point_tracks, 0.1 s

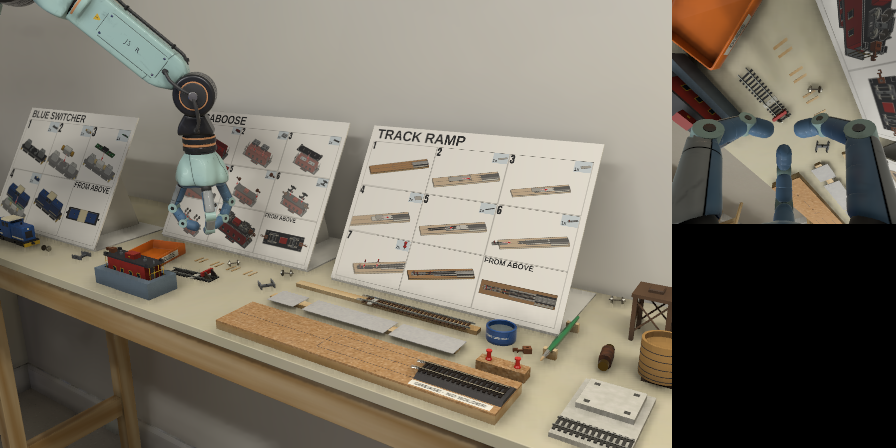R -241 12 1225, 2 96 29, 99 3 -16, 26, tips 0 -21 132, 18 10 133, -18 11 132. Base. Camera 451, -2 -96 -29
0: (200.4, 166.4, 1.190)
1: (193.9, 229.2, 1.229)
2: (217.3, 230.0, 1.221)
3: (0.000, -0.021, 0.132)
4: (0.018, 0.010, 0.133)
5: (-0.018, 0.011, 0.132)
base: (0.000, 0.000, 0.000)

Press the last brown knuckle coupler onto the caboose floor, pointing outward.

0: (215.3, 170.7, 1.194)
1: (209.4, 233.0, 1.235)
2: (231.9, 234.2, 1.224)
3: (0.000, -0.020, 0.132)
4: (0.018, 0.011, 0.133)
5: (-0.018, 0.011, 0.133)
